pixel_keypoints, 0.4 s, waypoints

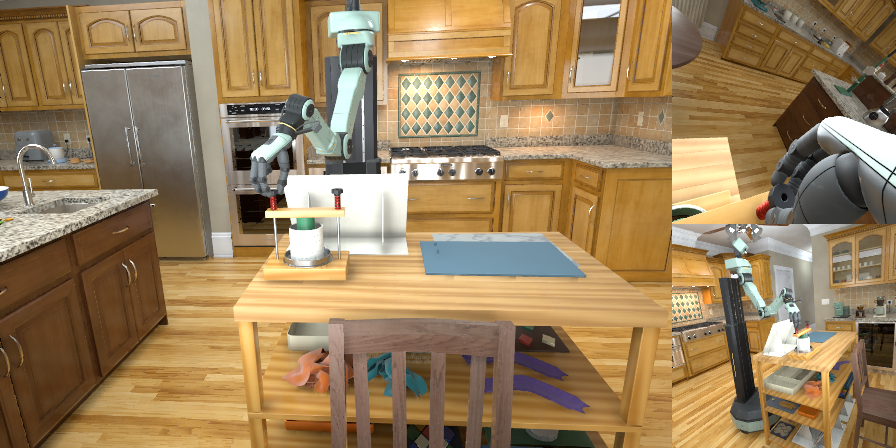R -183 -100 1277, 4 96 26, -78 19 -59, 23, tips 19 35 148, 31 76 149, 7 78 149, -14 52 67. Base. Camera 496, -3 -96 -27

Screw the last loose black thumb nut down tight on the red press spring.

R434385500444445501429448498t500499500i500501500m500501500r500500500 B500500499
